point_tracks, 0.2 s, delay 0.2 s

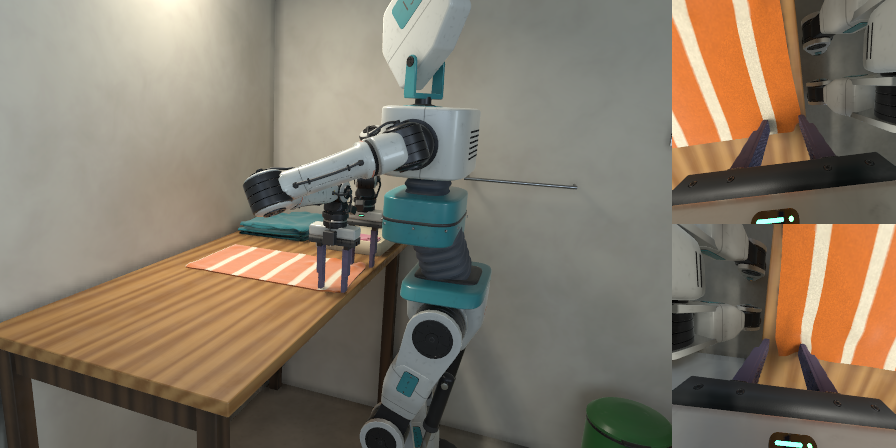R 80 117 1577, -4 97 23, -93 -12 36, 54. L -9 165 1363, -4 97 23, 93 12 -36, 54. Base. Camera 1290, 4 -97 -23
0: (362.6, 223.1, 1.549)
1: (372.0, 262.4, 1.564)
2: (349.4, 258.8, 1.590)
10: (333.4, 241.2, 1.335)
11: (344.6, 286.4, 1.349)
12: (319.0, 281.9, 1.376)
base: (0.000, 0.000, 0.000)

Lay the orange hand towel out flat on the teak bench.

0: (362.8, 222.5, 1.549)
1: (372.2, 261.8, 1.563)
2: (349.6, 258.2, 1.589)
10: (333.8, 240.5, 1.334)
11: (345.1, 285.8, 1.348)
12: (319.5, 281.3, 1.375)
